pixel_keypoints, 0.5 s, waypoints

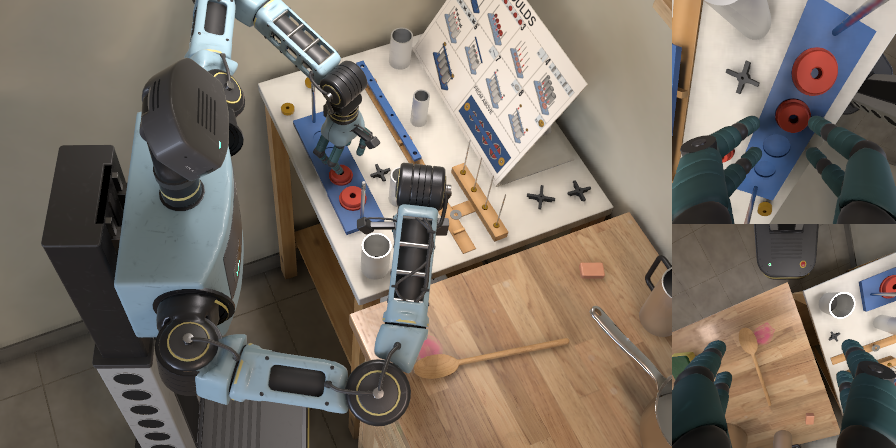R 124 62 1492, -1 53 85, -2 -85 53, 112, tips 19 -66 131, 19 66 131, -19 66 131, -19 -66 131. L 14 -144 1829, 0 53 85, -70 61 -38, 47, tips 19 32 131, 19 -32 131, -19 -32 131, -19 32 131. Base. Camera 1550, 0 -53 -85

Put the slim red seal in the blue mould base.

R578497500574605500570504500 L517287536520362530512323537t500501500i500499500m500500500r500500500 B500500500
